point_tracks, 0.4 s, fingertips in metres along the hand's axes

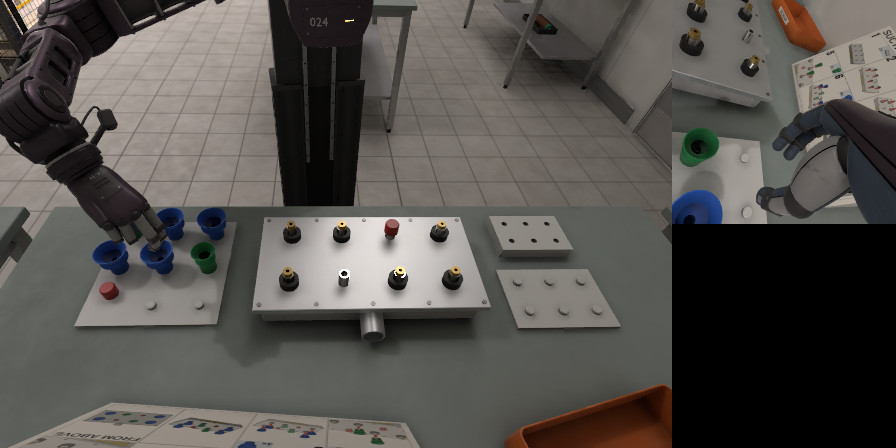R -286 15 558, -1 67 74, 84 41 -36, 35, tips 12 15 104, 20 63 105, 5 63 106, -8 33 56, -18 32 50. Base. Camera 583, 3 -67 -74
0: (108.7, 171.2, 0.469)
1: (131.9, 225.6, 0.568)
2: (155.9, 241.2, 0.548)
3 thumb: (0.012, 0.015, 0.104)
4 index: (0.020, 0.063, 0.105)
5 middle: (0.005, 0.063, 0.106)
6 ring: (-0.008, 0.033, 0.056)
7 little: (-0.018, 0.032, 0.050)
base: (0.000, 0.000, 0.000)

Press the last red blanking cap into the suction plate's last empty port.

0: (56.0, 211.8, 0.495)
1: (85.6, 256.7, 0.594)
2: (107.3, 273.0, 0.575)
7 little: (-0.017, 0.033, 0.049)
